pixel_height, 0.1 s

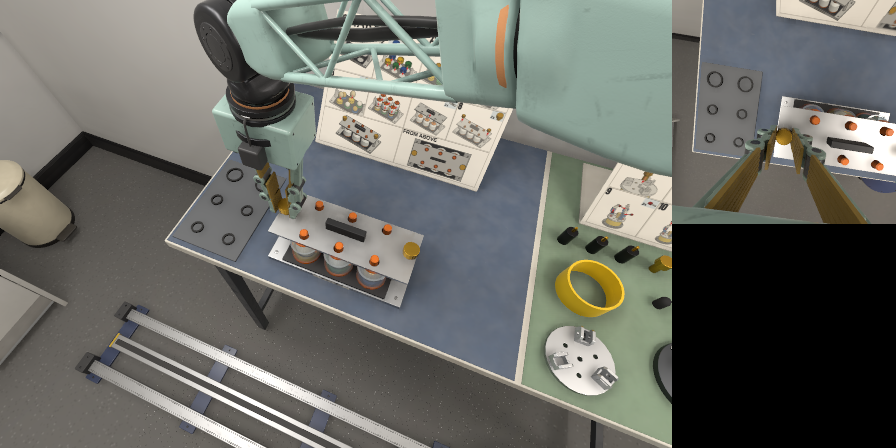R -100 567 390, 0 100 0, 93 0 -37, 28. Base. Camera 680, 0 86 52, 100 0 0

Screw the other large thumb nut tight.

R284202114500500500516
